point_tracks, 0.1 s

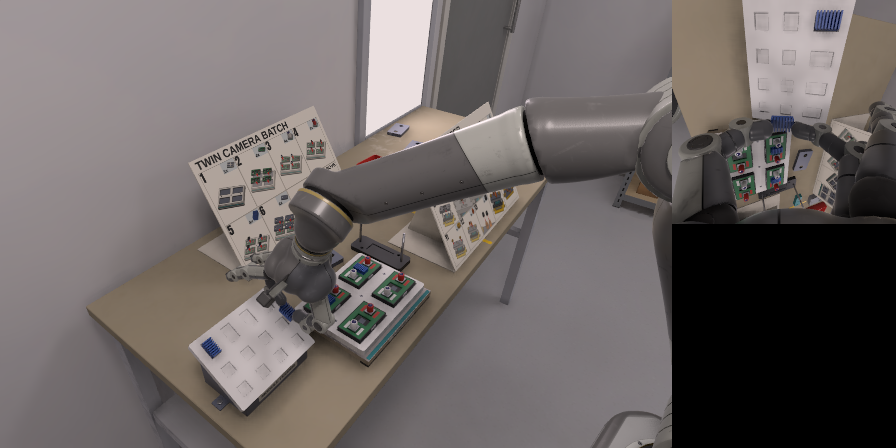R -85 151 812, -27 64 72, -74 -62 27, 22, tips 0 -26 158, 30 113 166, 0 19 160, -30 115 166. Base. Camera 739, 0 -81 -59
0: (301.6, 270.2, 0.725)
1: (295.4, 316.0, 0.807)
2: (278.7, 300.2, 0.818)
3: (0.000, -0.026, 0.158)
4: (0.030, 0.113, 0.166)
5: (0.000, 0.019, 0.160)
6: (-0.030, 0.115, 0.166)
base: (0.000, 0.000, 0.000)

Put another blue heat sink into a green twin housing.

0: (323.0, 260.1, 0.753)
1: (318.5, 307.7, 0.830)
2: (307.4, 298.8, 0.840)
3: (0.000, -0.023, 0.157)
4: (0.030, 0.114, 0.165)
5: (0.000, 0.016, 0.159)
6: (-0.030, 0.118, 0.163)
